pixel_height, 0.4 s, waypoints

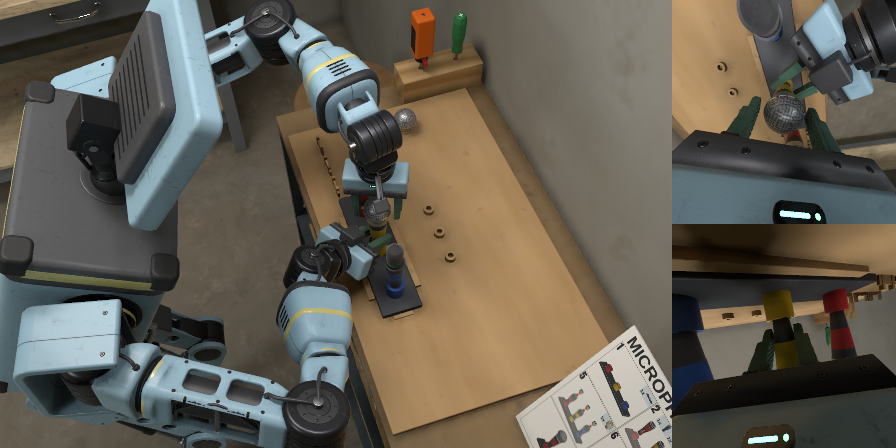R 4 1215 790, 60 47 65, -73 1 68, 27. L 4 1132 790, 0 100 0, -99 0 15, 62. Base. Camera 1291, -5 83 56, 100 6 0

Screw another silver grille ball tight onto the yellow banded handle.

R377234077500500500490 L376209160499398500500 B500500500
